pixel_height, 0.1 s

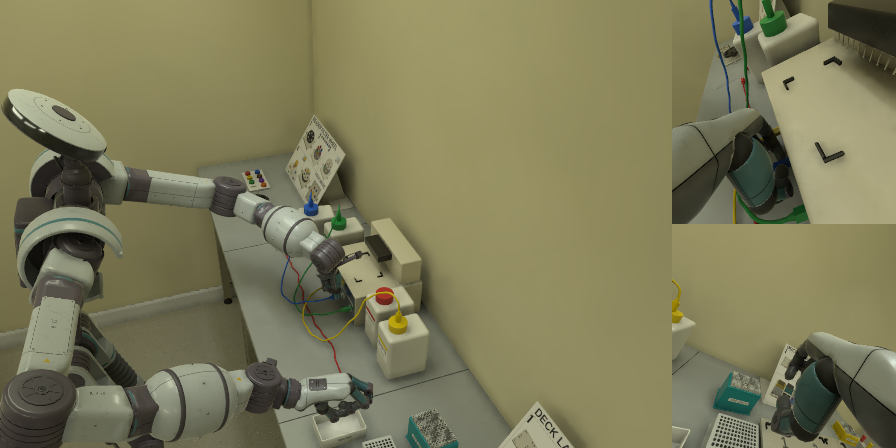R 45 1151 908, 54 84 3, 84 -54 6, 16, tips 24 33 133, 26 84 135, 8 54 93. L -4 1341 1523, 21 96 -16, 37 -24 -90, 0, tips 24 -43 133, 27 -72 136, 9 -56 78. Base. Camera 1394, 0 56 83, 100 0 0

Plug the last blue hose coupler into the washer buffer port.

R355410243500500500499t500500500i499500500m500499500 L335297053500500500499t503482490i504519489m500500500 B500500500
